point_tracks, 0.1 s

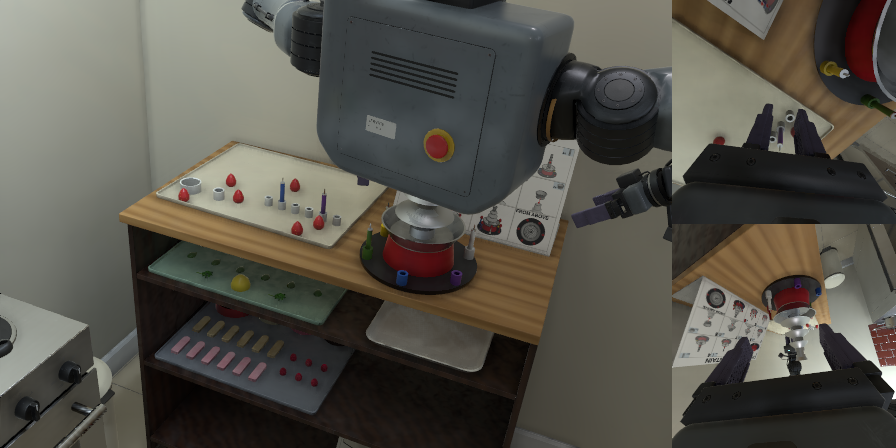R 498 -26 1335, -62 28 73, -65 33 -68, 94. L 68 -118 1719, -7 87 49, -1 49 -87, 32. Base. Camera 861, 7 -87 -49
0: (648.9, 190.5, 1.247)
1: (601.2, 200.6, 1.374)
2: (578.1, 219.3, 1.296)
10: (366.4, 131.5, 1.660)
11: (362.4, 180.6, 1.696)
12: (362.0, 171.7, 1.741)
base: (0.000, 0.000, 0.000)

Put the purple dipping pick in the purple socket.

0: (648.8, 190.4, 1.247)
1: (601.1, 200.6, 1.374)
2: (578.0, 219.3, 1.296)
10: (348.1, 131.9, 1.657)
11: (343.7, 181.0, 1.693)
12: (345.3, 172.2, 1.738)
